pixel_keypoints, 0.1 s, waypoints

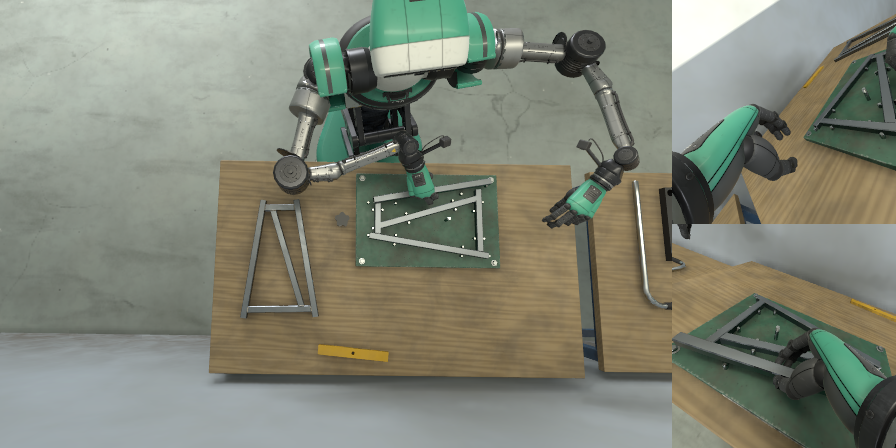R 308 -107 1157, 44 10 89, 13 98 -18, 15, tips 14 31 124, 23 60 126, 6 61 125, -10 43 56, -22 42 51. L 623 -26 1044, -27 44 86, 58 -64 51, 36, tips 15 -21 124, 23 -72 126, 6 -73 126, -10 -41 66, -21 -40 59. Base. Camera 1200, 0 -12 -99

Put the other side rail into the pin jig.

R585437501594444500594452502t503522492i499488496m499489495r500500500l500500500 L749454500715475502709496498t500500500i500500500m500500500r500500500l500500499 B500500501
